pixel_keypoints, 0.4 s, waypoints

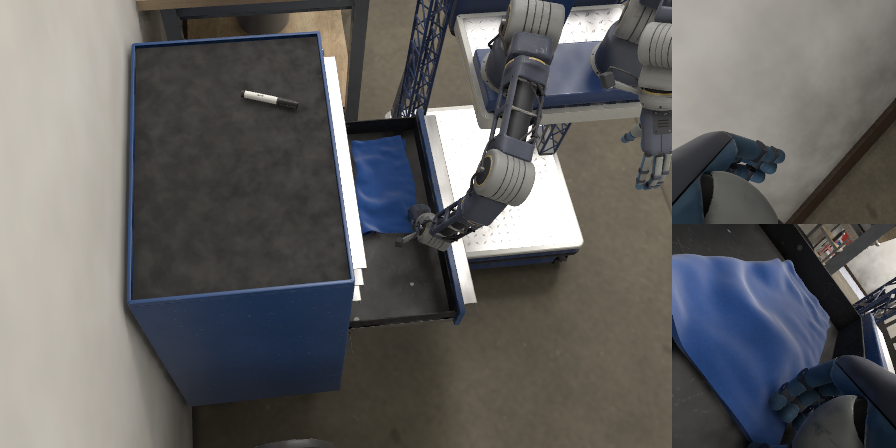R 213 6 1964, -4 42 91, -12 -90 41, 29, tips 12 18 105, 18 60 106, 4 60 105, -11 61 102. L 543 -114 1304, -3 46 88, -12 -88 46, 81, tips 13 10 103, 18 -89 104, 3 -89 105, -11 -90 102. Camera 1745, 3 -47 -88

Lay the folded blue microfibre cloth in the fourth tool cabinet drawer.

R582474502578512503575494500t500506500i500493500m500495500r500495500 L824347500
